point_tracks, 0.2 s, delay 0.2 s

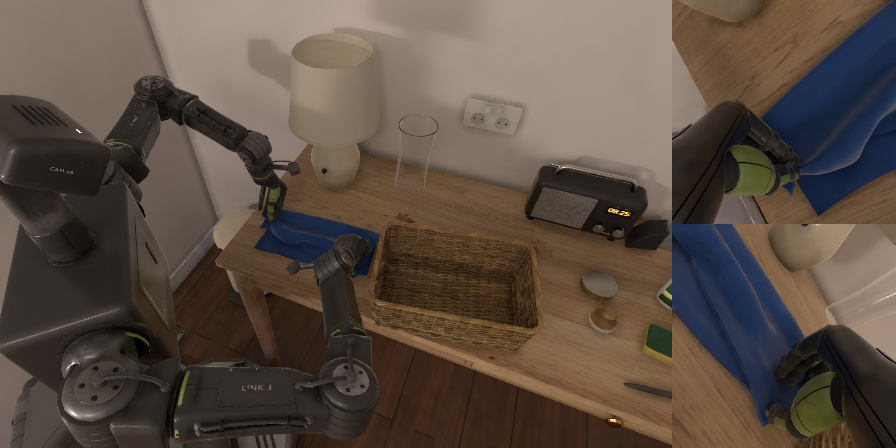R 42 103 1049, 29 52 80, 6 -85 53, 25, tips 15 27 124, 21 67 126, 4 67 126, -13 68 121, -27 70 109. L -174 -22 1112, -17 92 35, -37 27 -89, 0, tips 15 -39 126, 21 -51 126, 3 -49 125, -12 -47 121, -28 -49 109. Camera 863, -3 -68 -73
0: (337.9, 240.2, 0.953)
1: (350.7, 270.5, 1.037)
2: (351.3, 254.9, 1.061)
3: (0.015, 0.027, 0.124)
4: (0.021, 0.067, 0.126)
5: (0.004, 0.067, 0.126)
6: (-0.013, 0.068, 0.121)
7: (-0.027, 0.070, 0.109)
10: (277.0, 173.2, 1.071)
11: (270.1, 216.1, 1.103)
12: (273.8, 214.3, 1.121)
13: (0.015, -0.039, 0.126)
14: (0.021, -0.051, 0.126)
15: (0.003, -0.049, 0.125)
16: (-0.012, -0.047, 0.121)
17: (-0.028, -0.049, 0.109)

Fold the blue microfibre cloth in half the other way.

0: (337.8, 241.4, 0.953)
1: (350.8, 271.4, 1.038)
2: (351.4, 255.1, 1.062)
3: (0.016, 0.026, 0.125)
10: (276.7, 173.5, 1.070)
11: (269.9, 216.5, 1.103)
12: (273.5, 214.6, 1.120)
13: (0.021, -0.084, 0.100)
14: (0.018, -0.026, 0.113)
15: (0.005, -0.038, 0.119)
16: (-0.012, -0.047, 0.122)
